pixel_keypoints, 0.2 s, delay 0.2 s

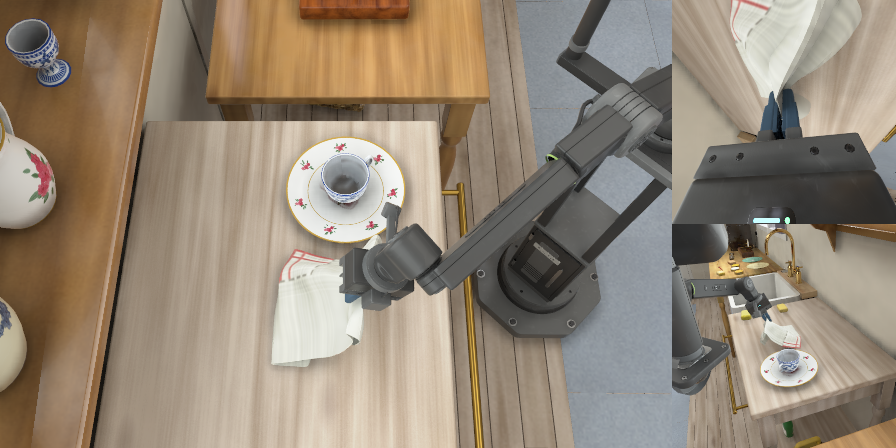R 29 102 963, -38 37 85, 92 16 35, 3. Camera 1039, -2 -40 -92

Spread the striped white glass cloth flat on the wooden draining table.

R557547462503582455513585457
